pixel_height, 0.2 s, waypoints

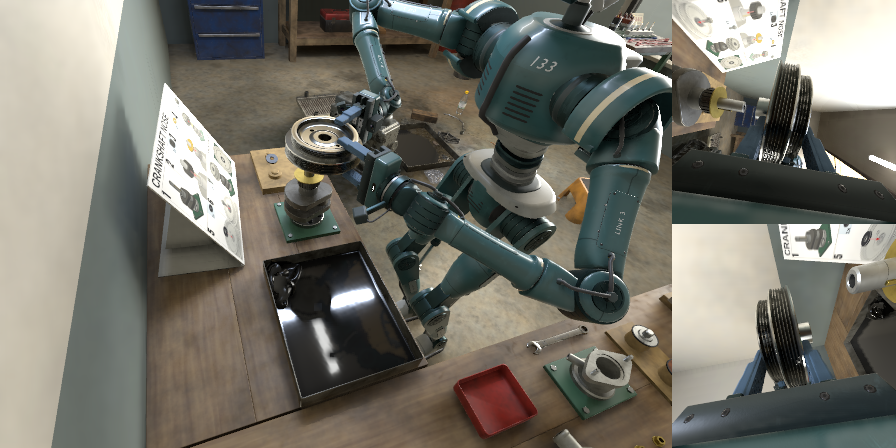R 50 400 685, -57 -1 -82, -2 100 0, 47. L 56 400 603, -69 -2 73, 3 -100 0, 47. Base. Camera 699, 7 70 71, 99 -11 0

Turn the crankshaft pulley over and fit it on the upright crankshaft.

R339130304498502501490 L342152303500501503490 B502447503
